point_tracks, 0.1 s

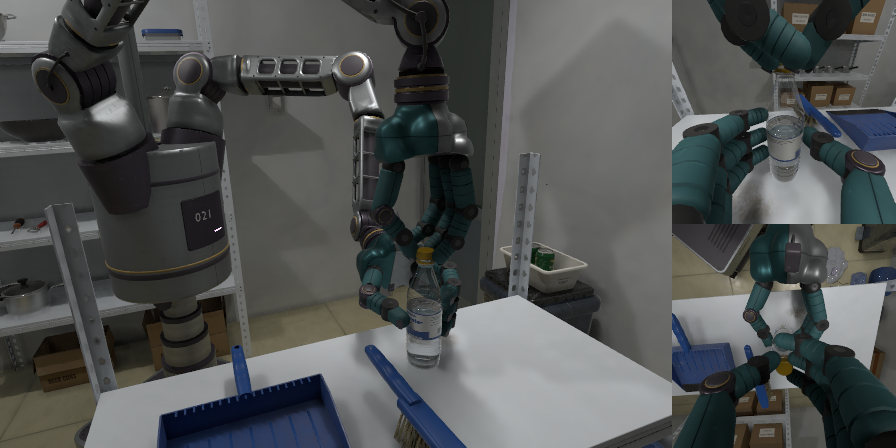R 147 32 709, 6 96 29, 97 -13 23, 11, tips 0 -20 230, 37 -3 228, 0 19 234, -37 16 235. L 157 161 742, 21 44 -87, -98 10 -19, 52, tips 0 43 232, 37 -38 234, 0 -38 233, -37 -38 234. Camera 471, -5 -96 -29
0: (420.0, 173.2, 0.674)
1: (411.5, 242.9, 0.705)
2: (428.0, 240.4, 0.712)
3: (0.000, -0.020, 0.230)
4: (0.037, -0.003, 0.228)
5: (0.000, 0.019, 0.234)
6: (-0.037, 0.016, 0.235)
10: (398.2, 275.1, 0.847)
11: (402.3, 314.0, 0.735)
12: (439.6, 308.6, 0.748)
13: (0.000, 0.043, 0.232)
14: (0.037, -0.038, 0.234)
15: (0.000, -0.038, 0.233)
16: (-0.037, -0.038, 0.234)

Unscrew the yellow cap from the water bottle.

0: (417.3, 173.1, 0.670)
1: (413.0, 243.2, 0.700)
2: (421.1, 240.4, 0.711)
3: (0.000, 0.003, 0.220)
5: (0.000, 0.001, 0.227)
6: (-0.037, -0.009, 0.224)
10: (398.2, 275.3, 0.846)
11: (406.2, 313.8, 0.736)
12: (435.8, 309.3, 0.747)
13: (0.000, 0.012, 0.222)
14: (0.037, -0.024, 0.230)
15: (0.000, -0.023, 0.229)
16: (-0.037, -0.022, 0.230)
